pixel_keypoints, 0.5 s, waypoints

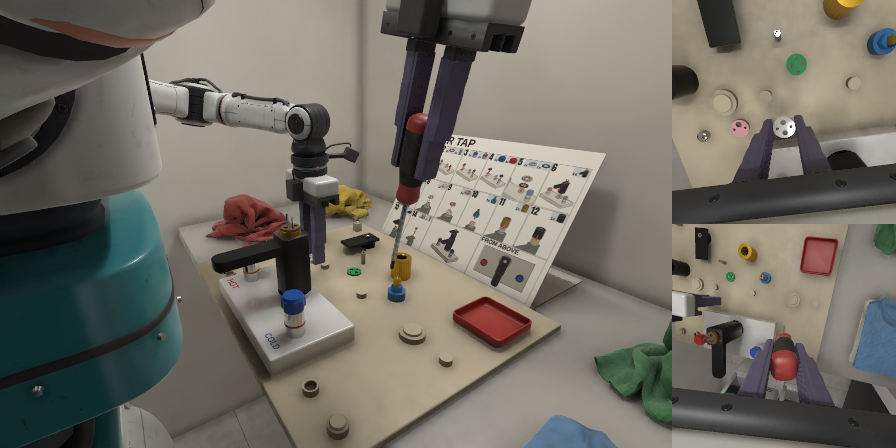R 87 -69 391, -9 85 52, 52 49 -70, 29. L -45 61 716, 2 93 37, 53 30 -79, 30. Base. Camera 382, -2 -93 -36

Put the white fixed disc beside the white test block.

R604225500571400475583410526 L475482519479566535474560502 B500500500
